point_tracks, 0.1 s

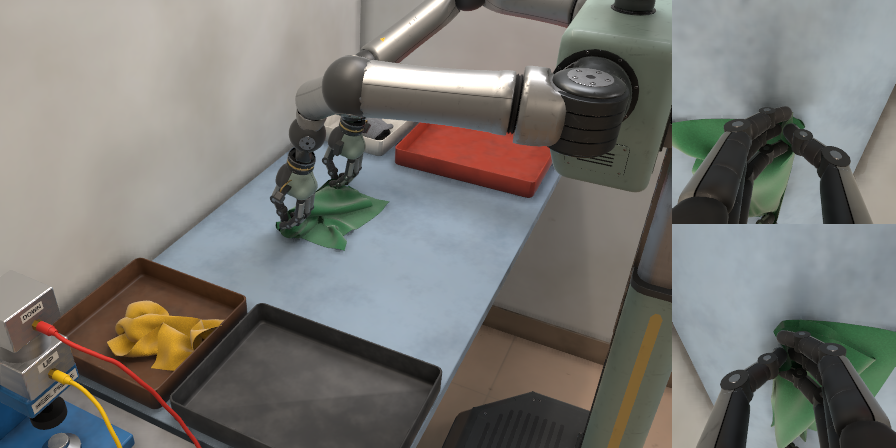R 4 -115 1740, -21 74 64, 86 46 -24, 0, tips 0 -5 145, 23 2 145, 0 11 148, -23 -1 145. L -109 -14 1583, -21 74 64, -85 -46 24, 1, tips 0 8 145, 23 -1 145, 0 -10 148, -23 -1 145. Base. Camera 933, 0 -83 -56
0: (347.2, 137.5, 1.663)
1: (333.0, 174.9, 1.743)
2: (339.9, 178.5, 1.738)
3: (0.000, -0.005, 0.145)
4: (0.023, 0.002, 0.145)
5: (0.000, 0.011, 0.148)
6: (-0.023, -0.001, 0.145)
10: (296.6, 175.6, 1.507)
11: (283.2, 214.8, 1.586)
12: (291.0, 219.0, 1.581)
13: (0.000, 0.008, 0.145)
14: (0.023, -0.001, 0.145)
15: (0.000, -0.010, 0.148)
16: (-0.023, -0.001, 0.145)
base: (0.000, 0.000, 0.000)

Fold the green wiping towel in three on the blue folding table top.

0: (347.2, 137.5, 1.663)
1: (327.8, 172.3, 1.746)
2: (345.1, 181.2, 1.734)
3: (0.000, -0.027, 0.145)
4: (0.023, 0.025, 0.147)
5: (0.000, 0.025, 0.147)
6: (-0.023, 0.020, 0.147)
10: (296.6, 175.6, 1.507)
11: (277.7, 211.8, 1.590)
12: (296.5, 222.1, 1.577)
13: (0.000, 0.027, 0.144)
14: (0.023, -0.024, 0.146)
15: (0.000, -0.025, 0.146)
16: (-0.023, -0.024, 0.146)
